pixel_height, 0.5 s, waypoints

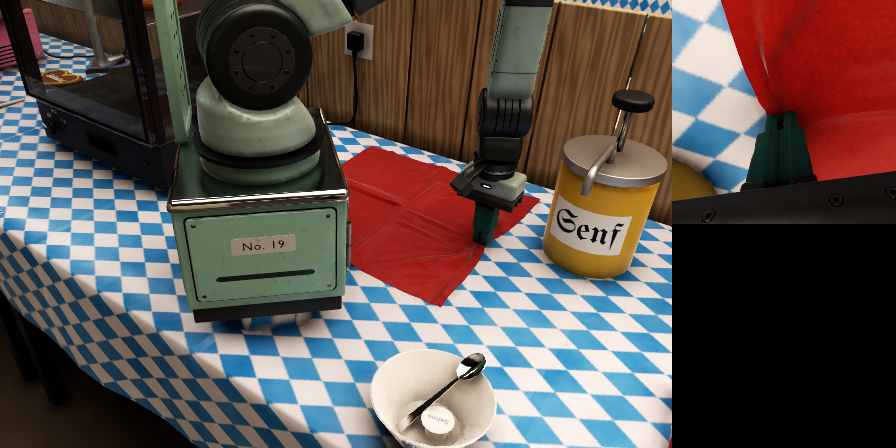R 255 560 813, 0 100 0, -80 0 60, 3. Camera 573, 0 55 83, 100 0 0

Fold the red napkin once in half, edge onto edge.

R480231017500500500497
